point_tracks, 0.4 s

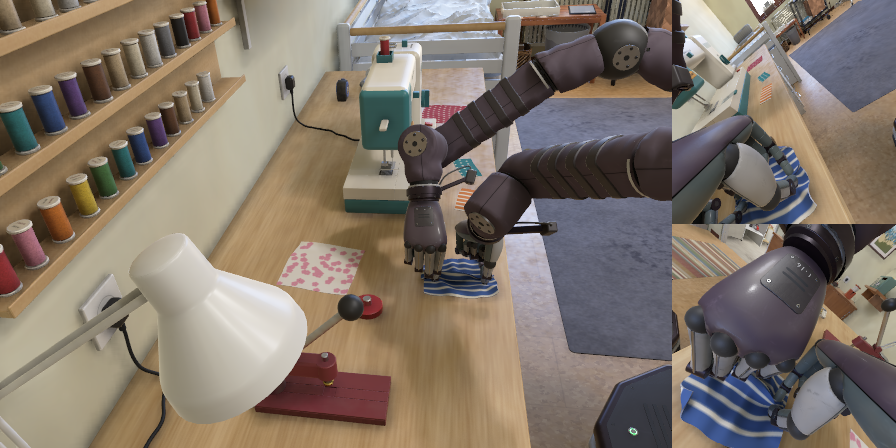R 188 100 1026, 9 83 55, -7 55 -83, 0, tips 15 27 139, 16 41 139, 7 36 72, -9 33 62, -22 33 56. L 283 98 1016, 8 83 55, -7 55 -83, 0, tips 15 -34 139, 16 -48 139, 7 -37 65, -10 -36 58, -22 -35 52. Camera 674, -8 -83 -55
0: (433.5, 223.3, 0.960)
1: (432.2, 271.8, 1.034)
2: (433.1, 278.4, 1.018)
3: (0.015, 0.027, 0.139)
4: (0.016, 0.041, 0.139)
5: (0.007, 0.036, 0.072)
6: (-0.009, 0.033, 0.062)
7: (-0.022, 0.033, 0.056)
10: (488.0, 221.7, 0.950)
11: (484.1, 277.6, 1.007)
12: (482.4, 271.0, 1.024)
13: (0.015, -0.034, 0.139)
14: (0.016, -0.048, 0.139)
15: (0.007, -0.037, 0.065)
16: (-0.010, -0.036, 0.058)
17: (-0.022, -0.035, 0.052)

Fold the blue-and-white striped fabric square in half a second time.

0: (433.9, 221.6, 0.958)
1: (432.7, 270.5, 1.031)
2: (433.6, 277.1, 1.015)
3: (0.015, 0.035, 0.137)
4: (0.017, 0.036, 0.136)
5: (0.007, 0.037, 0.067)
6: (-0.009, 0.035, 0.058)
7: (-0.022, 0.035, 0.053)
10: (488.5, 220.3, 0.948)
11: (484.7, 276.4, 1.005)
12: (483.0, 269.7, 1.022)
13: (0.016, -0.040, 0.137)
14: (0.016, -0.042, 0.137)
15: (0.007, -0.037, 0.066)
